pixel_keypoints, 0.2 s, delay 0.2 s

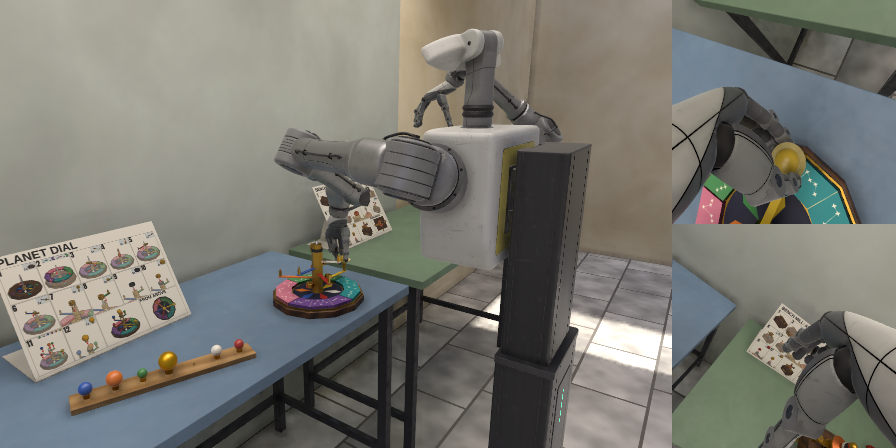R 337 -348 1636, 1 97 25, -80 -14 59, 104, tips 9 -10 133, 25 112 135, 7 113 135, -11 113 131. L 26 115 1561, 16 96 -23, 32 -27 -91, 22, tips 16 -32 134, 25 -71 136, 7 -70 135, -11 -46 61. Base. Camera 611, -1 -97 -26

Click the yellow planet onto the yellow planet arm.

R597296500612350500579349500t500500500 L501497499508547502505550496t500499501i501499500m500500500r500501502 B500500500
